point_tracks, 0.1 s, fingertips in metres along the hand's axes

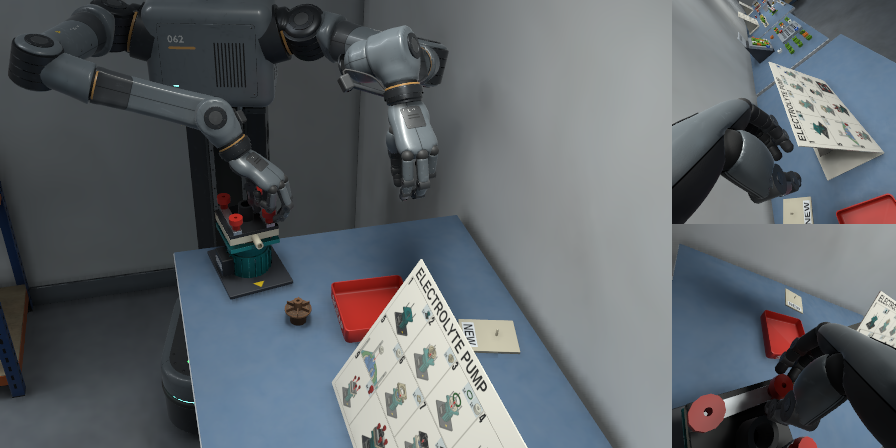R -137 -29 1581, -4 81 58, 92 26 -30, 33, tips 17 22 124, 26 71 125, 6 72 124, -13 40 64. L 114 -65 1307, -2 81 58, -34 -55 76, 24, tips 17 -26 124, 25 -67 124, 6 -67 124, -13 -41 66. Base. Camera 1066, 2 -82 -58
0: (266.6, 157.8, 1.511)
1: (255.6, 205.4, 1.589)
2: (279.0, 212.1, 1.573)
3 thumb: (0.017, 0.022, 0.124)
4 index: (0.026, 0.071, 0.125)
5 middle: (0.006, 0.072, 0.124)
6 ring: (-0.013, 0.040, 0.064)
10: (407.9, 120.7, 1.237)
11: (397.6, 177.6, 1.324)
12: (408.4, 191.3, 1.290)
13 thumb: (0.017, -0.026, 0.124)
14 index: (0.025, -0.067, 0.124)
15 middle: (0.006, -0.067, 0.124)
16 ring: (-0.013, -0.041, 0.066)
base: (0.000, 0.000, 0.000)

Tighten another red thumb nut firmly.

0: (266.0, 157.8, 1.509)
1: (254.3, 207.8, 1.581)
2: (280.3, 209.7, 1.578)
4 index: (0.026, 0.071, 0.124)
5 middle: (0.006, 0.071, 0.124)
6 ring: (-0.013, 0.040, 0.066)
10: (408.5, 120.6, 1.237)
11: (398.0, 177.5, 1.324)
12: (408.8, 191.2, 1.290)
14 index: (0.026, -0.067, 0.124)
